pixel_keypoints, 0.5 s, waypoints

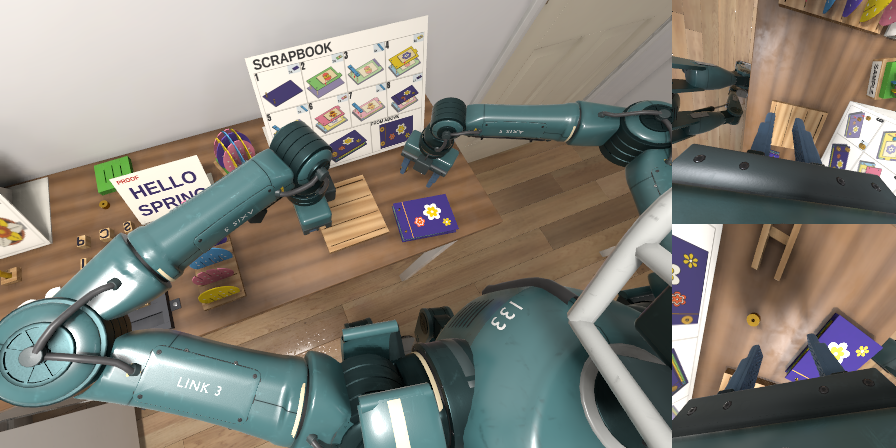R 205 -123 785, -4 37 93, 86 49 -16, 63. L -51 -10 577, -4 37 93, -36 -87 33, 26. Base. Camera 1596, 4 -36 -93

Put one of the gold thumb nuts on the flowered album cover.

R585360543560398533582409543 L468445501 B500500500
